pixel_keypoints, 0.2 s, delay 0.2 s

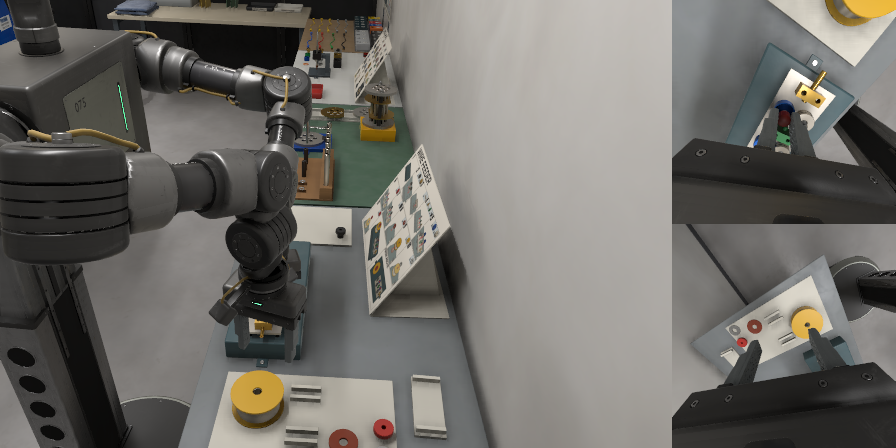R -106 187 793, -4 84 54, -95 -21 25, 66. L -134 169 1114, -4 84 54, -96 11 -25, 17. Camera 1705, 4 -84 -54

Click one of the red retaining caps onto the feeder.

R428590500456692500405669500 L436554504433620506442619502
